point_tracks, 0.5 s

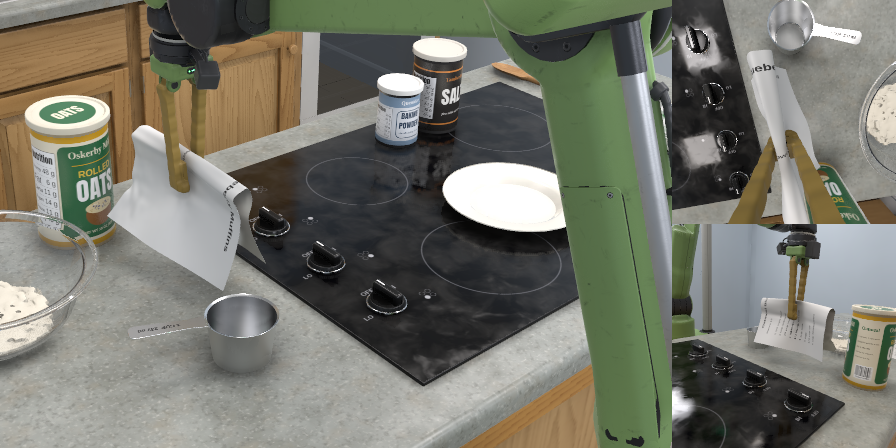R -183 -58 1252, -4 86 50, -75 31 -59, 2. Camera 732, 5 -86 -50
0: (181.8, 84.4, 1.191)
1: (192.9, 173.1, 1.258)
2: (178.3, 178.1, 1.246)

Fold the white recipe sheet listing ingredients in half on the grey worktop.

0: (184.1, 83.1, 1.192)
1: (194.1, 172.1, 1.258)
2: (177.4, 177.4, 1.244)
